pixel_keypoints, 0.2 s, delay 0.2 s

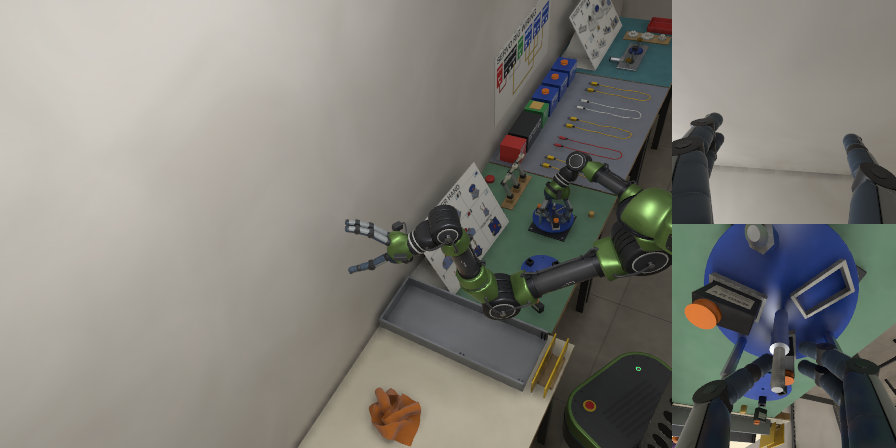R 827 -21 2172, 12 88 45, 98 -5 -17, 25, tips 0 -19 145, 12 24 147, -12 22 147. L 41 61 1433, -100 2 8, 7 76 64, 126, tips 0 75 145, 12 -74 147, -12 -74 146. Base. Camera 2592, -20 -66 -72

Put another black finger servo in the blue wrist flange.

R717442466703489469730483469t500483501i500512500m500530498 L564533501i500500500m500499500 B500500500
